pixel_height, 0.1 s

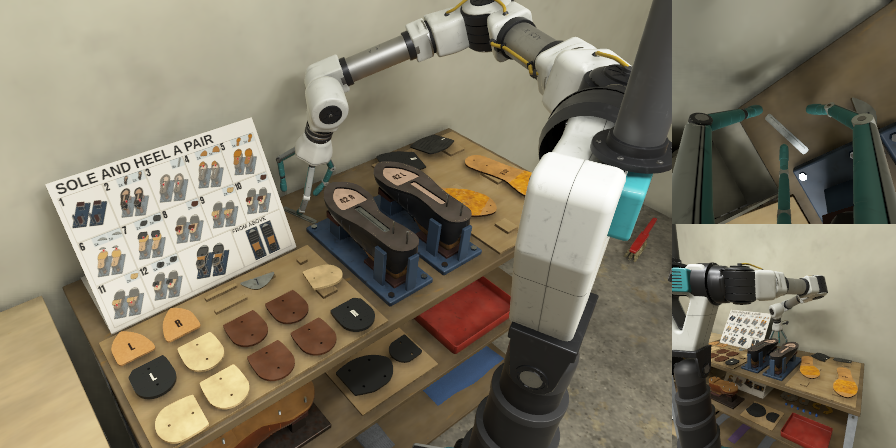R -89 785 1092, -24 95 21, 86 31 -41, 76, tips 0 -44 200, 39 22 200, -38 22 199. Base. Camera 823, 0 62 78, 100 0 0

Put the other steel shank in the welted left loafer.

R297198034495508500479t500512500i489494500m510494500 B500500500
